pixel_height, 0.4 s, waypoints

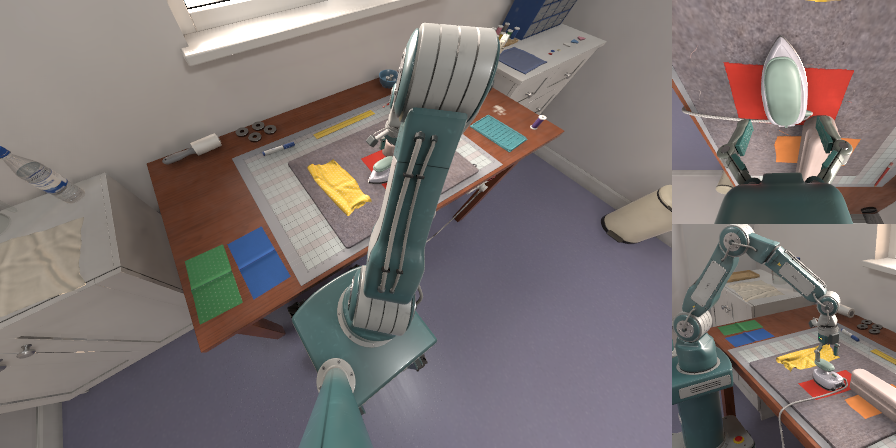R 182 554 574, 0 100 -1, -57 1 82, 68. Base. Camera 665, 0 88 48, 100 0 0

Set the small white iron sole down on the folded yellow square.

R386163067501499500500 B500500500
